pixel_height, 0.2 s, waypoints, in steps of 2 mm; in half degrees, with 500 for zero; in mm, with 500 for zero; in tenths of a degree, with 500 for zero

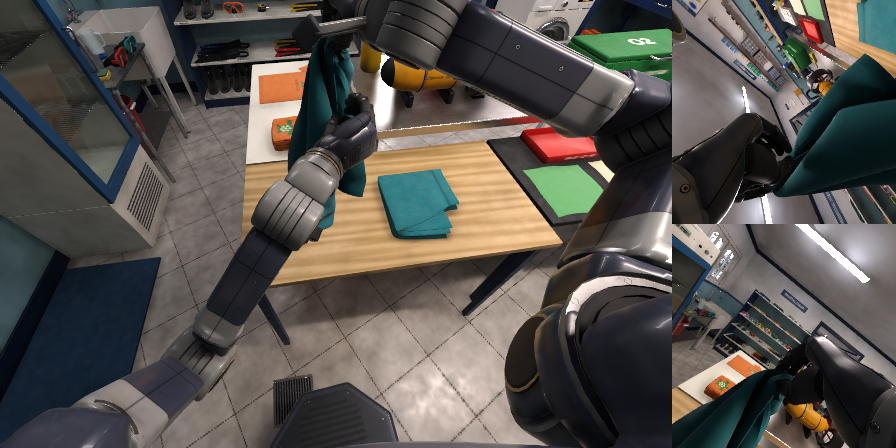R -4 184 518, -20 77 61, -24 -64 73, 1, tips 18 42 123, 24 59 127, 4 57 125, -13 50 122, -28 52 109. L 5 275 434, -22 0 98, -98 0 -22, 5, tips 16 -39 122, 21 -57 124, 4 -62 124, -12 -61 121, -28 -63 109. Base. Camera 1604, -1 80 60, 100 1 0

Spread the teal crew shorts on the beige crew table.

R334039710501500500499t501526487i496480492m501491495r500501500l500501500 L339114665500500499501t499506502i500497502m500500501r500500500l500500500 B500500500
